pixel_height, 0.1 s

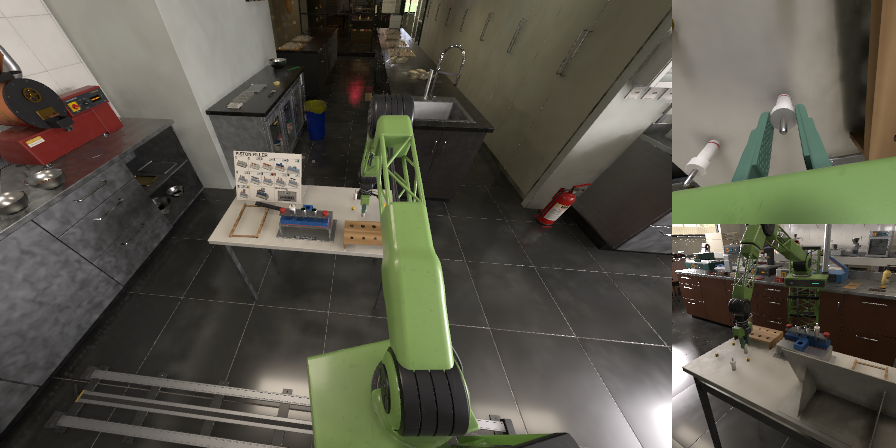R 161 893 969, 0 100 0, -10 0 -100, 28. Base. Camera 938, 0 72 69, 100 0 0

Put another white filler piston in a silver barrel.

R362209052500500500487 B500500500
